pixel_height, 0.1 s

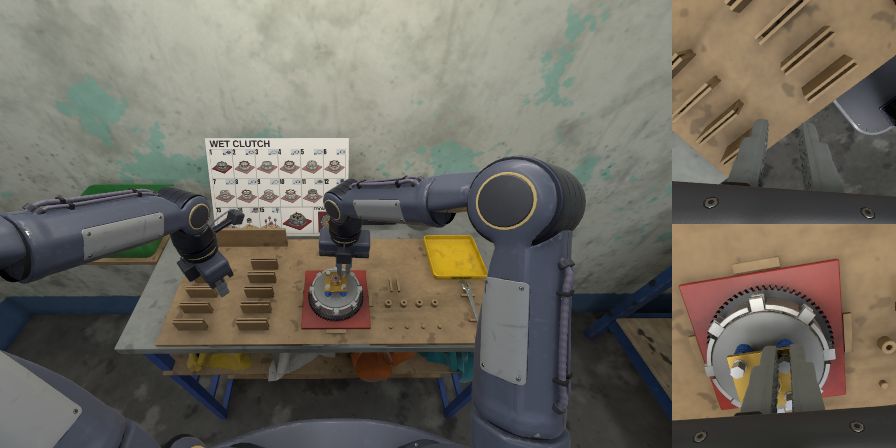R 19 610 438, 0 100 0, 100 0 -6, 9. L -251 559 355, 0 100 0, 71 0 -70, 24. Base. Camera 723, 0 72 70, 100 0 0

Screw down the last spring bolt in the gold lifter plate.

R344268112500563500491 L218285164500500500500 B500500500
